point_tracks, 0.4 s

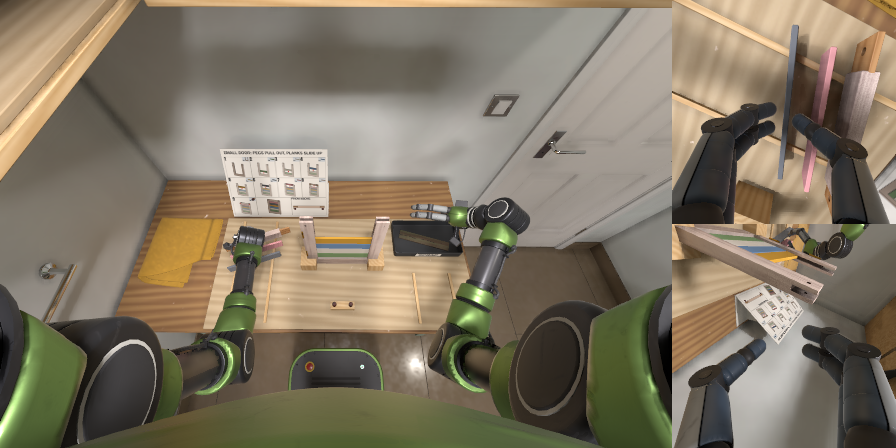R 249 -33 824, -88 -11 46, -45 -12 -89, 39, tips 0 -29 145, 12 28 146, -12 27 146. L -318 125 1026, -17 60 78, -33 -78 53, 17, tips 0 18 145, 12 -17 147, -12 -17 146. Base. Head 0 60. Camera 1042, 0 -49 -87
0: (460.2, 216.0, 0.768)
1: (418.7, 213.5, 0.850)
2: (415.2, 210.4, 0.798)
3: (0.000, -0.029, 0.145)
4: (0.012, 0.028, 0.146)
5: (-0.012, 0.027, 0.146)
10: (248.3, 238.4, 0.932)
11: (250.0, 251.9, 1.036)
12: (251.7, 260.3, 1.016)
13: (0.000, 0.018, 0.145)
14: (0.012, -0.017, 0.147)
15: (-0.012, -0.017, 0.146)
base: (0.000, 0.000, 0.000)
head: (0.000, 1.052)

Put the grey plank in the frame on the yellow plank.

0: (460.2, 216.0, 0.769)
1: (418.7, 213.5, 0.850)
2: (415.2, 210.4, 0.798)
3: (0.000, -0.029, 0.146)
4: (0.012, 0.028, 0.147)
5: (-0.012, 0.028, 0.147)
10: (248.9, 238.4, 0.934)
11: (250.5, 251.7, 1.038)
12: (252.1, 260.1, 1.018)
14: (0.012, -0.016, 0.147)
15: (-0.012, -0.016, 0.146)
head: (0.001, 1.052)
